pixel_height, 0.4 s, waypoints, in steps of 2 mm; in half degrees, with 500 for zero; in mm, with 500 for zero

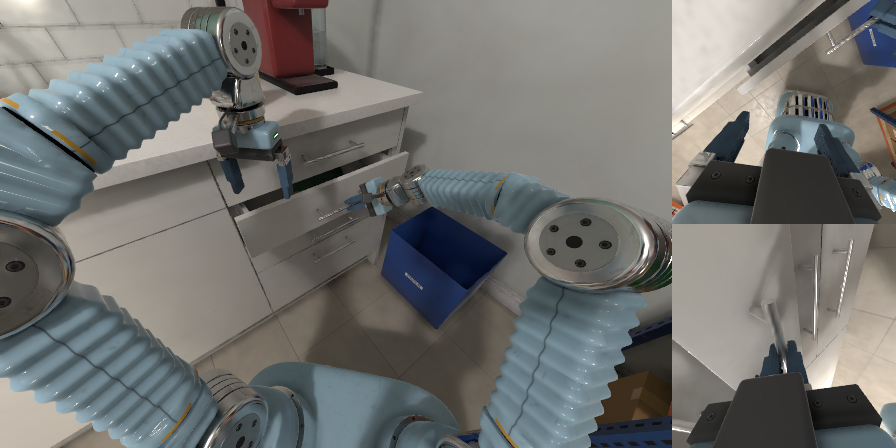R 47 435 541, -67 61 43, 37 77 -52, 12. L -145 257 370, 0 100 0, 99 0 -17, 94. Camera 1092, 0 69 72, 100 0 0

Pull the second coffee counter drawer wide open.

R388235328499499500488 L262187418
